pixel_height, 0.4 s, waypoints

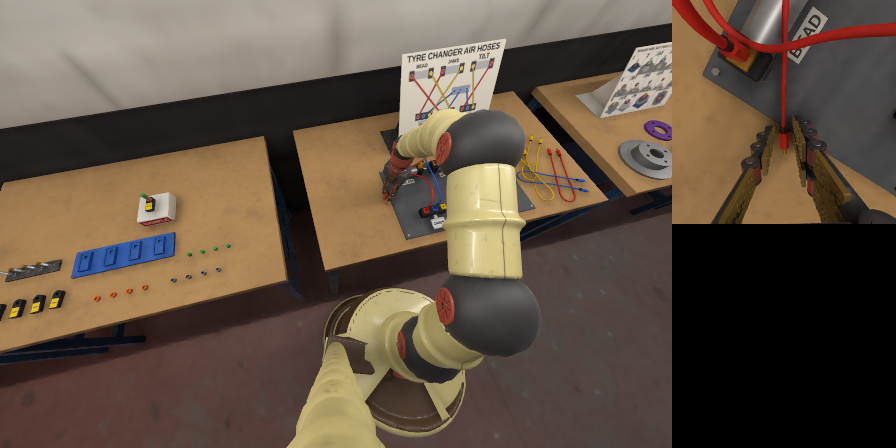R 230 834 534, 1 100 1, 77 0 -64, 25. Base. Camera 862, 0 91 42, 100 0 0

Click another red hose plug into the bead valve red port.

R387192026500500500475 B500500500
